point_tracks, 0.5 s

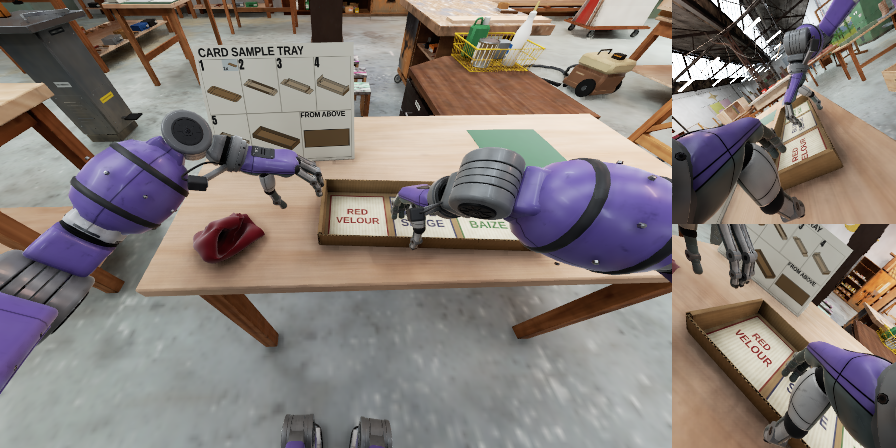R 150 9 487, 1 67 74, -20 -73 66, 71, tips 15 4 124, 21 90 125, 4 90 125, -13 90 122. L -79 -60 493, 33 55 77, -93 34 16, 70, tips 15 -4 124, 21 -90 125, 4 -89 125, -12 -90 122. Base. Camera 1274, 0 -62 -78
0: (418.5, 183.0, 0.398)
1: (413.0, 243.8, 0.457)
2: (396.0, 212.7, 0.517)
3: (0.015, 0.004, 0.124)
4: (0.021, 0.090, 0.125)
5: (0.004, 0.090, 0.125)
6: (-0.013, 0.090, 0.122)
10: (268.6, 152.7, 0.402)
11: (280.7, 203.1, 0.500)
12: (317.8, 188.5, 0.486)
13: (0.015, -0.004, 0.124)
14: (0.021, -0.090, 0.125)
15: (0.004, -0.089, 0.125)
16: (-0.012, -0.090, 0.122)
base: (0.000, 0.000, 0.000)

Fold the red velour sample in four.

0: (422.8, 164.1, 0.372)
1: (416.8, 230.6, 0.432)
2: (397.7, 199.6, 0.491)
3: (0.015, 0.003, 0.124)
4: (0.021, 0.089, 0.125)
5: (0.004, 0.090, 0.126)
10: (264.9, 143.6, 0.389)
11: (273.6, 199.7, 0.482)
12: (309.7, 178.9, 0.491)
